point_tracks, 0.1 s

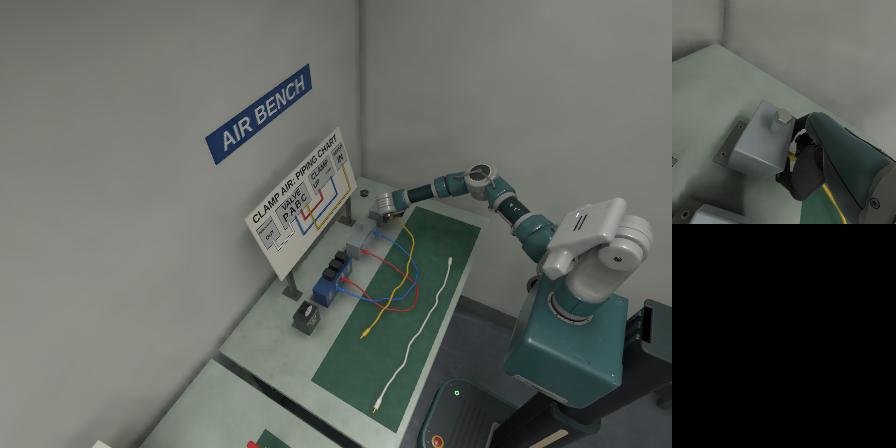R 217 -23 1426, -4 62 78, 57 -63 53, 1, tips 15 35 105, 21 57 108, 6 45 62, -10 43 56, -22 41 51. Base. Camera 1081, -7 -67 -74
0: (392.3, 197.8, 1.332)
1: (386.1, 219.0, 1.421)
2: (388.5, 215.9, 1.432)
3: (0.015, 0.035, 0.105)
4: (0.021, 0.057, 0.108)
5: (0.006, 0.045, 0.062)
6: (-0.010, 0.043, 0.056)
7: (-0.022, 0.041, 0.051)
base: (0.000, 0.000, 0.000)

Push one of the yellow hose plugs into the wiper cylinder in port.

0: (392.4, 197.8, 1.333)
1: (386.1, 219.1, 1.421)
2: (388.8, 215.7, 1.433)
3: (0.015, 0.033, 0.105)
4: (0.020, 0.057, 0.108)
5: (0.006, 0.045, 0.063)
7: (-0.021, 0.041, 0.052)
